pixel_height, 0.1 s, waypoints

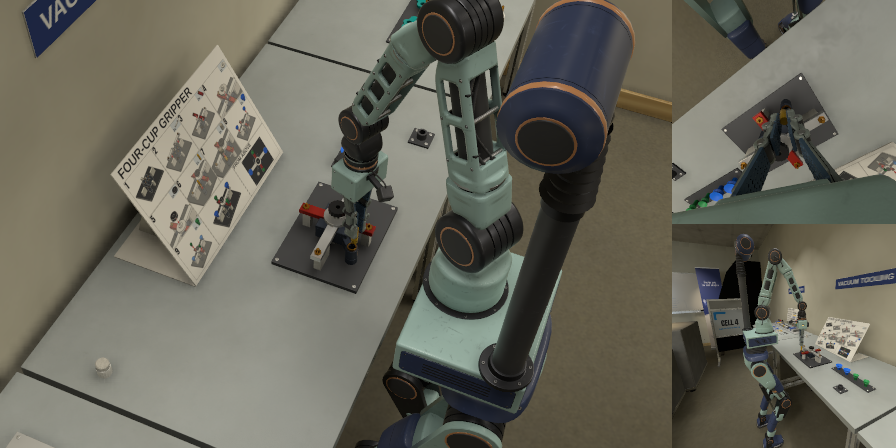R 85 1305 1115, 0 100 -1, -67 0 -75, 12. Base. Camera 1424, 3 76 65, 100 -4 0

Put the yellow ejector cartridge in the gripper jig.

R355224120500500500488 B500500500
